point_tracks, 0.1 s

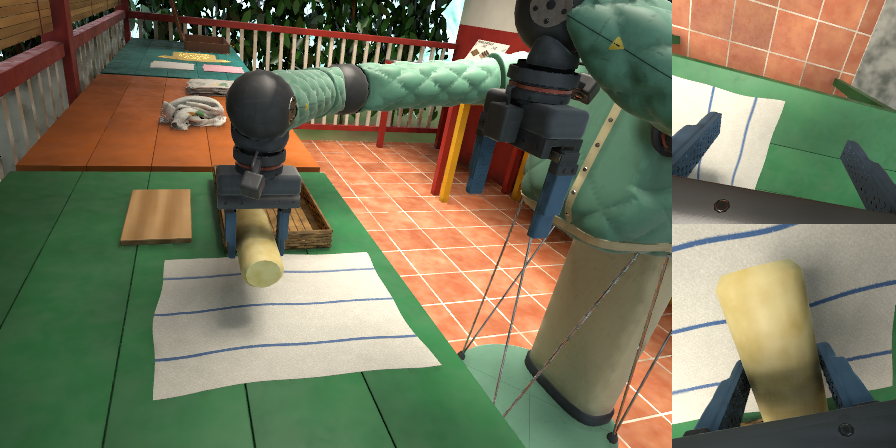R -118 35 674, -11 89 44, -96 2 -29, 59. L 198 -24 534, -11 89 44, 31 45 -84, 110. Camera 1226, 11 -89 -44
0: (258.0, 169.8, 0.622)
1: (281.7, 245.3, 0.686)
2: (227.5, 247.5, 0.662)
10: (534.7, 98.5, 0.481)
11: (542.2, 227.8, 0.479)
12: (472.8, 181.5, 0.588)

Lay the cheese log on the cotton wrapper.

0: (267.8, 186.0, 0.610)
1: (290.0, 261.3, 0.674)
2: (236.9, 264.0, 0.652)
10: (534.8, 98.4, 0.481)
11: (542.2, 227.7, 0.479)
12: (472.8, 181.5, 0.588)
